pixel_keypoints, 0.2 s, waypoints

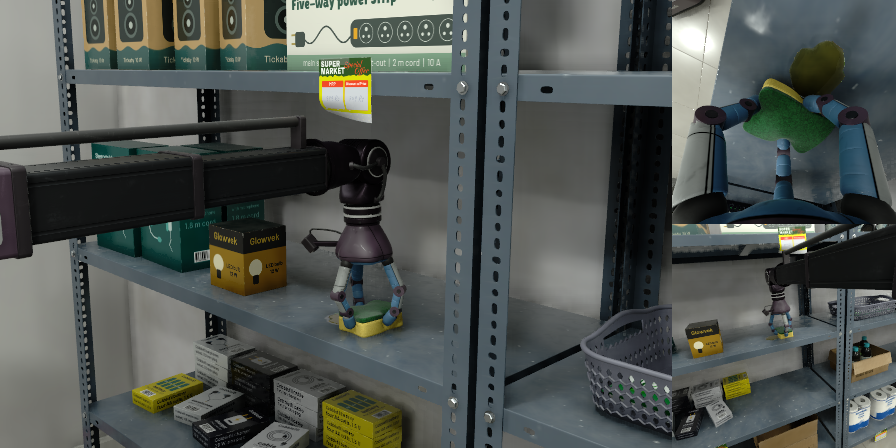R 48 145 1256, 4 99 17, 74 -14 66, 52, tips 0 -34 148, 28 17 148, -30 17 148. Camera 417, 0 -98 -20

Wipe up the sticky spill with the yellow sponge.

R514520516505634520529622511t500505499i494496499m507496499
